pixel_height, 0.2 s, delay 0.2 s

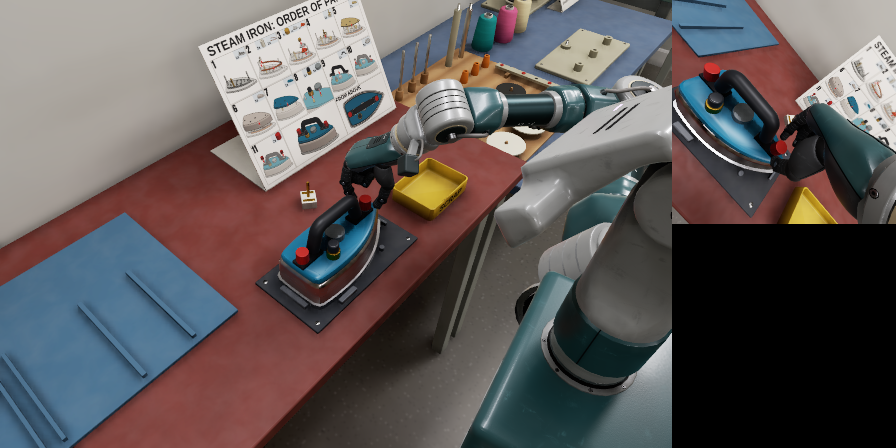R 52 602 633, 0 100 1, -92 0 39, 16, tips 15 25 124, 15 69 125, 7 44 73, -10 40 66, -21 39 59. Base. Camera 707, 0 72 69, 100 0 0

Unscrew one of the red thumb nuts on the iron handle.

R364198105499549500499t500500500i500499500m500500499r500500500l500500500 B500500500
